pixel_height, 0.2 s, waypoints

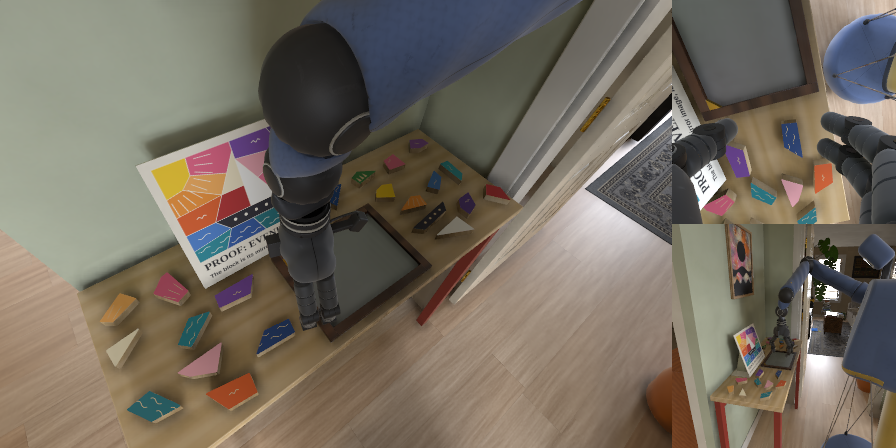R -15 490 242, 1 100 0, 32 0 -95, 85, tips 0 -60 177, 15 47 178, -15 47 178. Base. Camera 629, 5 80 60, 100 -7 0

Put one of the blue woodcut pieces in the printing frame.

R286302121500483501480t500510500i500488500m500488500 B500500500
